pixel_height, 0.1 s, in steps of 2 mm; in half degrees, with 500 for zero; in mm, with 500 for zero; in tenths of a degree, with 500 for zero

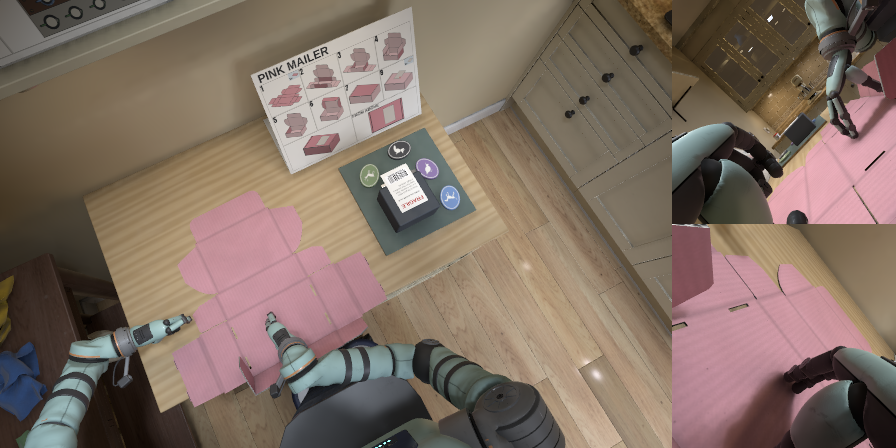R -138 1055 7, 0 100 0, -60 1 80, 81, tips 12 -10 103, 18 89 104, 4 89 106. L -360 1003 33, 52 81 27, -72 59 -37, 21, tips 13 -16 90, 14 -62 92, 5 -37 62. Base. Camera 1940, 0 96 27, 100 0 0

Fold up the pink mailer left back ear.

R281335441499500499500t501496499i500500500m499499501 L184323469500500500501t500500500i500500500m500500500 B500500500
